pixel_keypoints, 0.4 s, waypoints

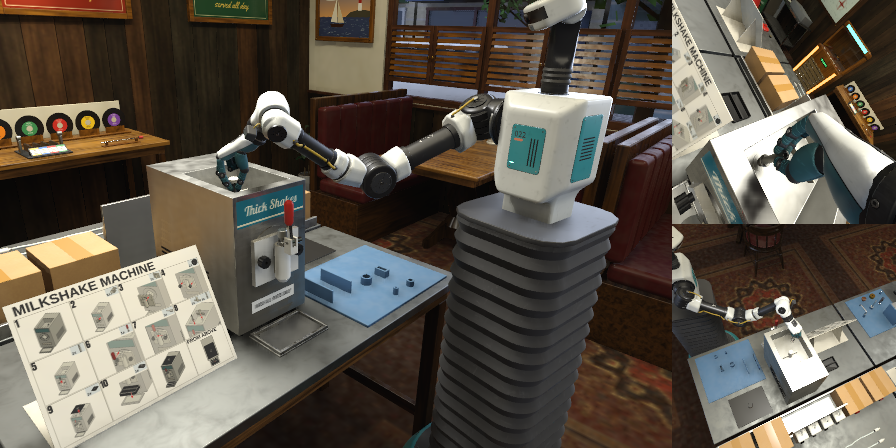R -257 -98 1243, -2 89 46, -98 -12 18, 4, tips 15 37 124, 24 53 125, 7 59 125, -10 43 56, -22 42 51. Base. Camera 759, 3 -93 -36

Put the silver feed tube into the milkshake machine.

R395378503401446504395445502t501516494i499496499m499489494r500499500l501500500 B500500500
